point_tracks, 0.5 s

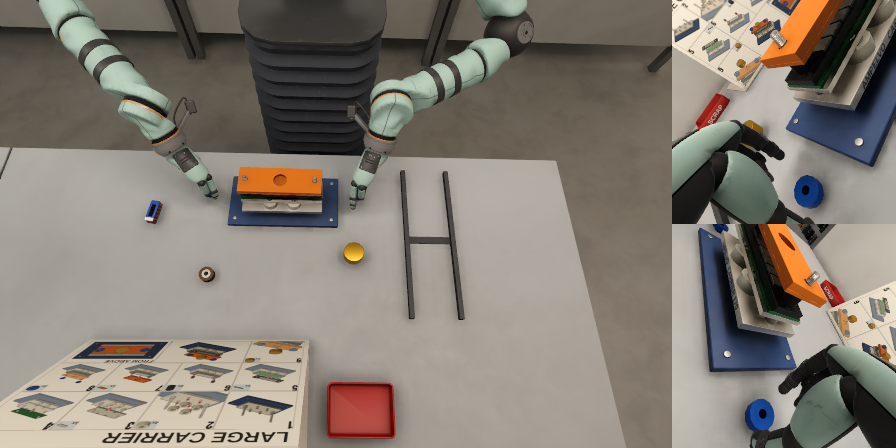R -282 -82 850, -3 39 92, 64 72 -28, 27, tips 13 12 104, 13 66 106, 5 36 63. L 53 -75 857, -2 39 92, 36 -86 37, 50, tips 13 3 105, 13 -81 106, 6 -37 62. Base. Camera 792, 3 -39 -92
0: (188.5, 155.5, 0.740)
1: (200.3, 178.3, 0.857)
2: (211.9, 193.1, 0.844)
3: (0.013, 0.012, 0.104)
4: (0.013, 0.066, 0.106)
5: (0.005, 0.036, 0.063)
10: (364.1, 159.5, 0.746)
11: (364.3, 175.9, 0.870)
12: (353.6, 202.0, 0.844)
13: (0.013, 0.003, 0.105)
14: (0.013, -0.081, 0.106)
15: (0.006, -0.037, 0.062)
base: (0.000, 0.000, 0.000)

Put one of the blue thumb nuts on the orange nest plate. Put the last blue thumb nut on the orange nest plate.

0: (189.9, 157.9, 0.747)
1: (201.9, 180.8, 0.864)
2: (212.4, 194.2, 0.852)
3: (0.013, 0.017, 0.104)
4: (0.013, 0.062, 0.105)
5: (0.005, 0.037, 0.063)
10: (363.8, 161.7, 0.754)
11: (363.6, 179.2, 0.876)
12: (354.2, 202.2, 0.853)
13: (0.013, -0.004, 0.105)
14: (0.013, -0.074, 0.106)
